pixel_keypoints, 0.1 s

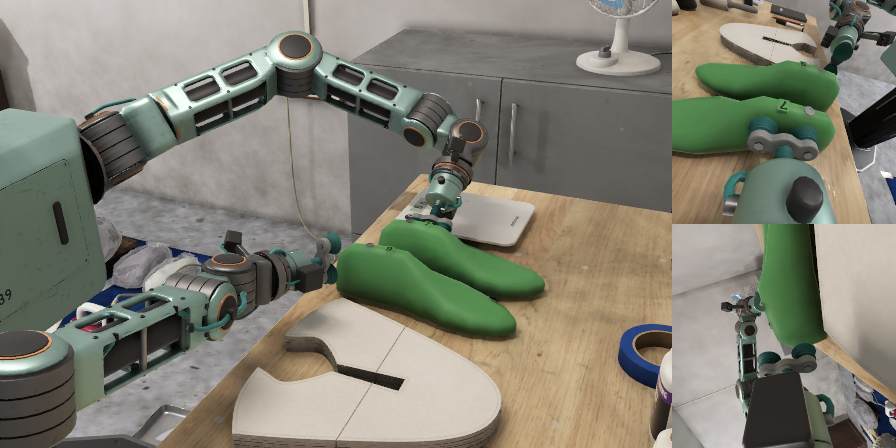R -7 51 1108, 70 -16 70, -11 94 32, 40. L 146 14 1210, -40 80 -45, -88 -19 44, 40. Camera 637, -4 -89 -46

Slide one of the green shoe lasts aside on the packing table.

R433575500 L613427499572506500606518500
